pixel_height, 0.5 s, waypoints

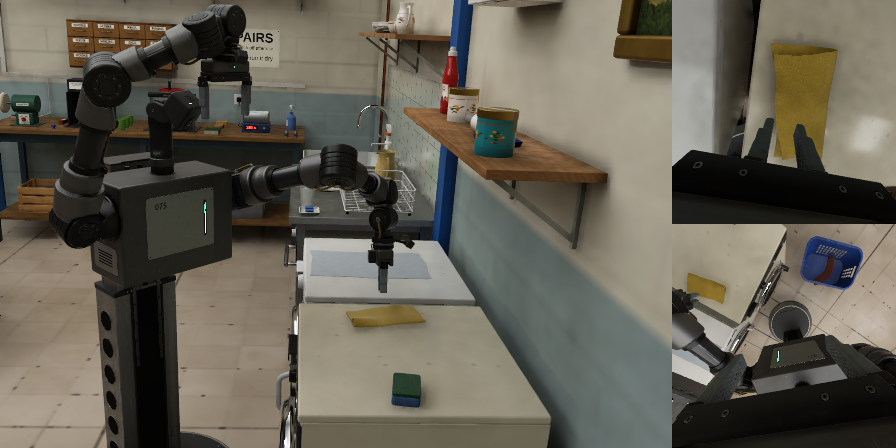R -255 195 1526, 0 100 0, -67 0 -74, 110. L 172 731 1768, 3 98 -21, 5 -22 -98, 29. Camera 806, 1 29 96, 100 -4 0

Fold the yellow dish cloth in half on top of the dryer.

R225111612 L394284094507568496502
